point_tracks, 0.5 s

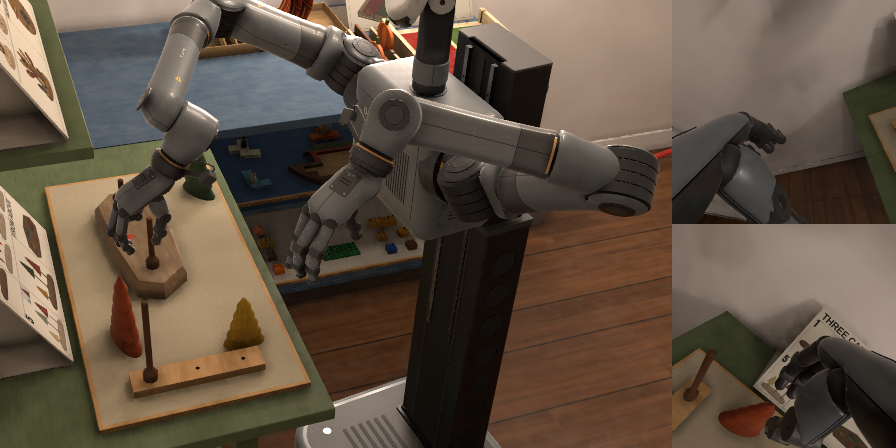R -335 29 1690, -5 80 60, -91 21 -35, 31, tips 16 23 124, 26 71 125, 6 70 125, -13 40 67. L -14 36 1433, -5 81 59, 72 -38 58, 96, tips 17 13 122, 29 -106 123, 6 -107 125, -18 -107 121. Camera 1297, 5 -80 -59
0: (136.2, 182.6, 1.619)
1: (155.8, 236.8, 1.699)
2: (126.7, 243.2, 1.681)
3: (0.016, 0.023, 0.124)
4: (0.026, 0.071, 0.125)
5: (0.006, 0.070, 0.125)
6: (-0.013, 0.040, 0.067)
10: (329.7, 179.5, 1.362)
11: (353.9, 232.4, 1.466)
12: (296.3, 263.5, 1.399)
13: (0.017, 0.013, 0.122)
14: (0.029, -0.106, 0.123)
15: (0.006, -0.107, 0.125)
16: (-0.018, -0.107, 0.121)

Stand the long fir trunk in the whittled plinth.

0: (134.2, 210.5, 1.551)
1: (152.2, 262.7, 1.637)
2: (126.9, 275.8, 1.607)
4: (0.025, 0.071, 0.125)
5: (0.006, 0.071, 0.125)
6: (-0.013, 0.041, 0.067)
10: (329.6, 179.5, 1.362)
11: (353.9, 232.4, 1.466)
12: (296.2, 263.6, 1.399)
